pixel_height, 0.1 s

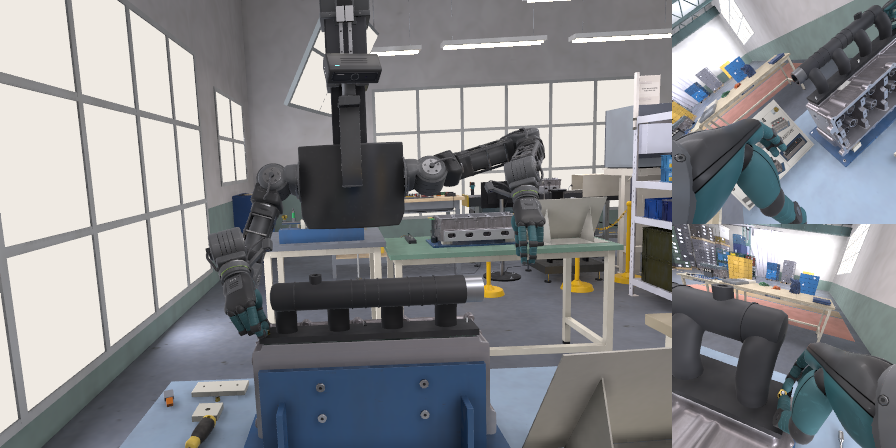R -156 332 898, 40 92 -4, -1 -4 -100, 0, tips 18 35 105, 19 56 108, 7 44 63, -10 43 56. L 441 235 1110, -1 100 0, 18 0 98, 80, tips 15 1 124, 23 -95 125, 6 -95 126, -10 -40 66. Base. Camera 583, -1 12 99, 100 5 0

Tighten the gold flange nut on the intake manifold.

R267338247500500500506t501496501i499504500m500500500r500500500 L523254348500500500499t500500500i500500500m500500500r500500500 B500500500
